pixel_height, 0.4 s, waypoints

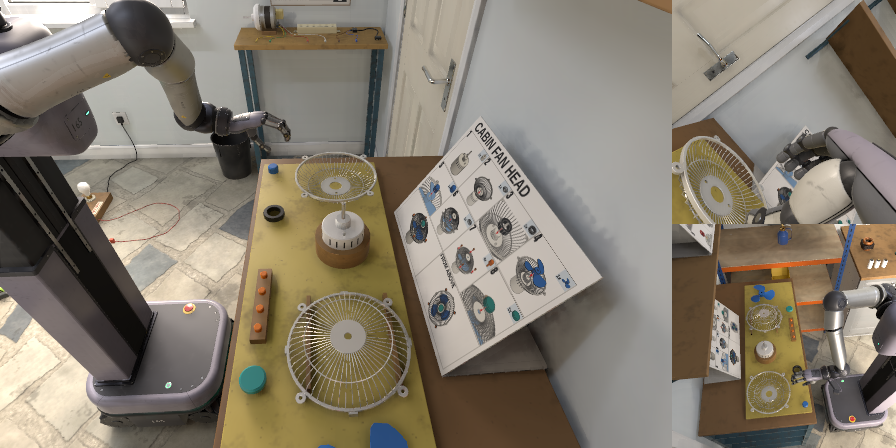R -139 480 788, 62 79 3, 79 -62 4, 51, tips 13 7 105, 18 70 106, 3 71 105, -10 71 102. Base. Camera 630, 1 69 72, 100 -1 0

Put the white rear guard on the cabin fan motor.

R280162088500499500485t500508500i500494500m500493500r500493500 B500500500
